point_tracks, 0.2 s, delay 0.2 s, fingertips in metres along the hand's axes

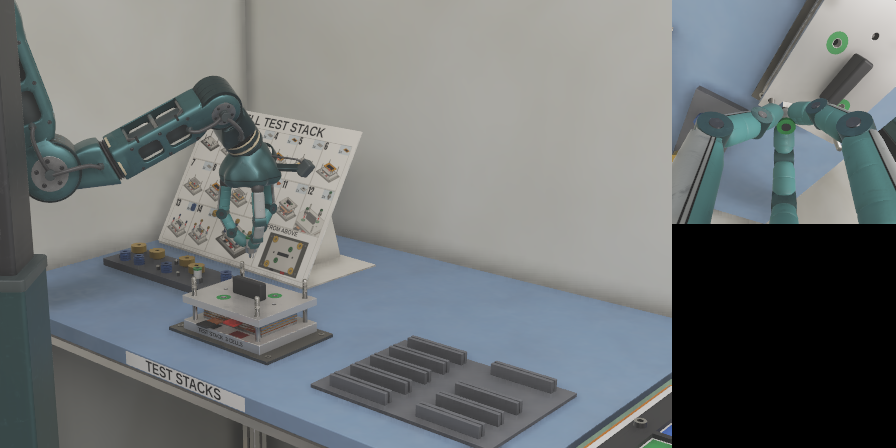R -137 23 1768, 0 96 28, -62 22 -75, 7, tips 0 -10 152, 11 6 151, -11 6 151. Base. Camera 641, 0 -96 -27
0: (248.7, 164.9, 1.734)
1: (255.8, 235.3, 1.778)
2: (244.6, 239.1, 1.758)
3 thumb: (0.000, -0.010, 0.152)
4 index: (0.011, 0.006, 0.151)
5 middle: (-0.011, 0.006, 0.151)
base: (0.000, 0.000, 0.000)

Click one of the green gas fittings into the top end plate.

0: (269.5, 184.4, 1.684)
1: (284.2, 255.7, 1.732)
2: (256.5, 261.5, 1.703)
3 thumb: (0.000, 0.020, 0.131)
4 index: (-0.023, -0.014, 0.121)
5 middle: (0.023, -0.014, 0.120)
